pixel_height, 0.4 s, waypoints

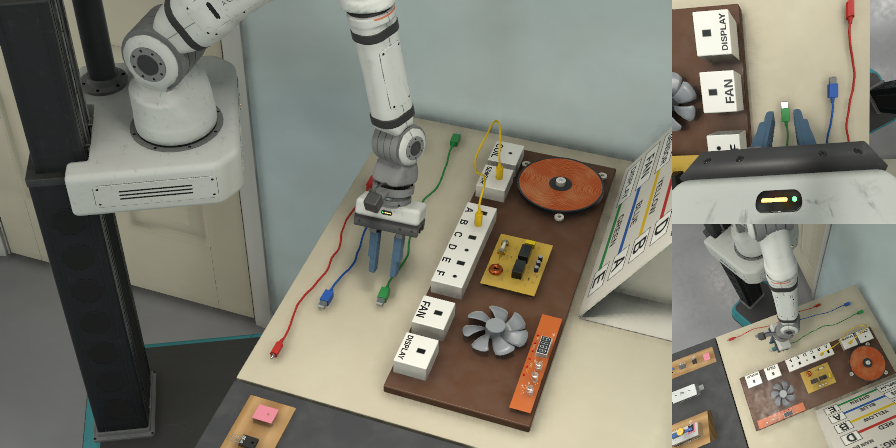R 34 1324 1379, -12 93 -34, -94 0 35, 27. Base. Camera 1399, -2 66 75, 100 4 0

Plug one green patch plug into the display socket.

R384281031456500516500 B500500500
